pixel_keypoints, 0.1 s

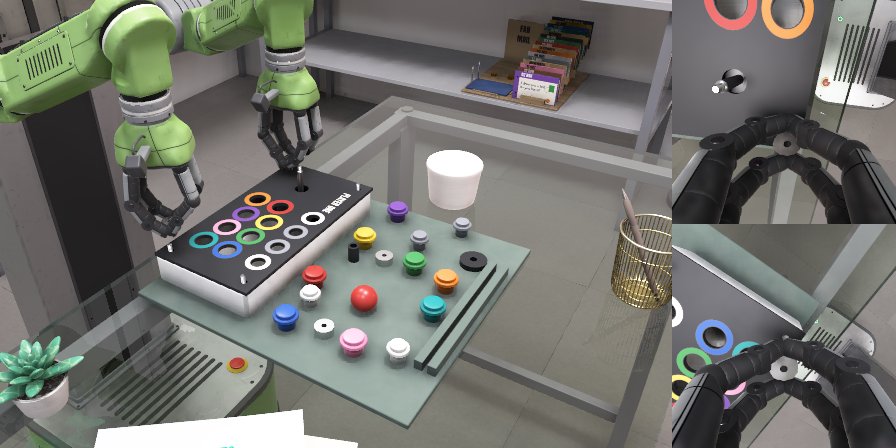R -220 -5 852, 3 84 55, -100 3 0, 0, tips 18 -5 145, 18 5 145, -18 4 145, -18 -5 145. L -71 -108 1033, 2 84 55, -89 -23 39, 0, tips 19 5 147, 18 -3 145, -18 -2 144, -18 6 147. Base. Camera 551, -2 -84 -55

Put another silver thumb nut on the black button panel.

R317383494343504494324505494t500524485i500466475m500466476r500534476 L451292500t499472482i500534475m500533476r500461472 B500500500
